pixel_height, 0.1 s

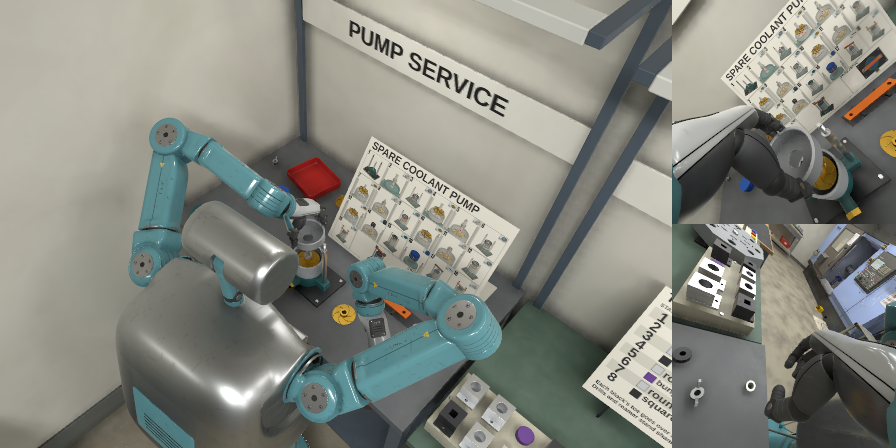R 127 1119 550, 0 100 1, 20 1 -98, 19, tips 17 23 106, 17 70 108, 7 44 74. L -48 1039 861, 1 100 0, -70 0 -72, 82, tips 16 0 124, 24 -97 125, 6 -98 125. Base. Camera 1240, 2 76 65, 100 -3 0

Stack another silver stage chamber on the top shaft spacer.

R380365106499507501501t500499500i500500500m500500500 L306233194500500500485t501481500i499511501m500507500 B500500500
